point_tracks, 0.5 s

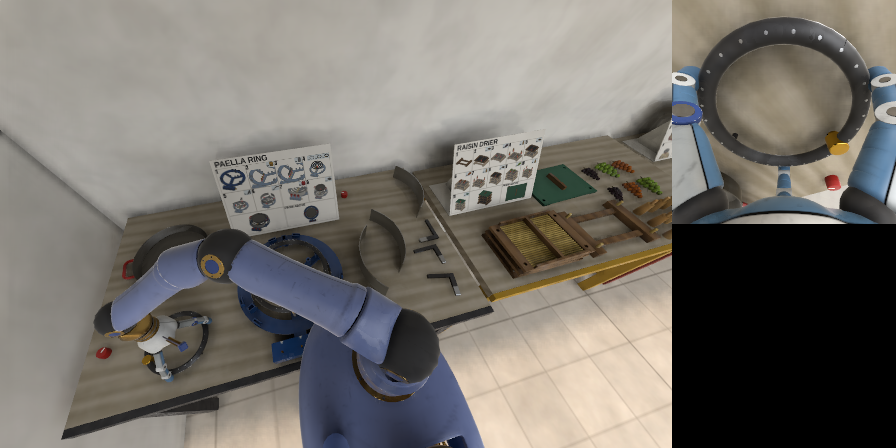R -467 348 726, -1 59 81, -78 50 -37, 142, tips 0 -92 140, 80 47 139, -80 47 139. Base. Camera 809, 0 -59 -81
0: (153.4, 331.0, 0.629)
1: (204.2, 322.7, 0.755)
2: (148.3, 359.8, 0.696)
3: (0.000, -0.092, 0.140)
4: (0.080, 0.047, 0.139)
5: (-0.080, 0.047, 0.139)
base: (0.000, 0.000, 0.000)

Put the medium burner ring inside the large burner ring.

0: (168.1, 306.1, 0.592)
1: (215.3, 296.7, 0.728)
2: (165.0, 345.2, 0.651)
3: (0.000, -0.080, 0.145)
4: (0.065, 0.037, 0.147)
5: (-0.063, 0.036, 0.147)
